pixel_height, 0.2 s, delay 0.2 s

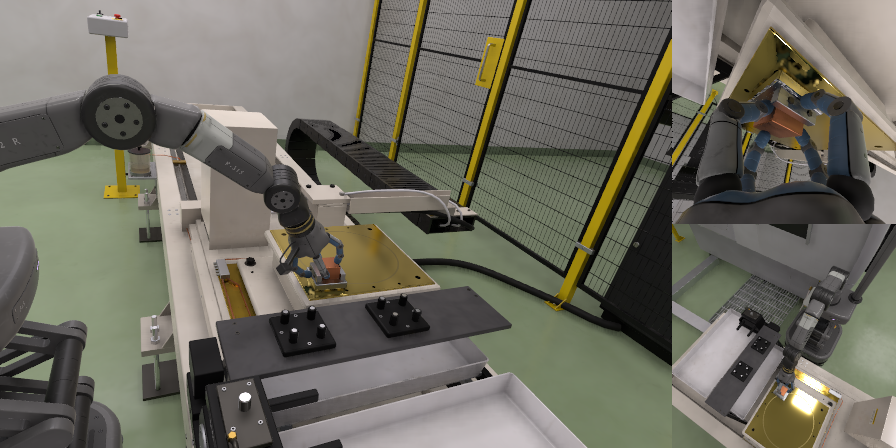R 37 465 773, 42 84 34, -36 -19 92, 37, tips 0 -24 122, 33 0 123, 0 26 123, -33 0 124. Camera 785, 6 42 90, 99 -14 0

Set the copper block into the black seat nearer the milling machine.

R320265320501499500485t500513494i477500491m500479490r525500490
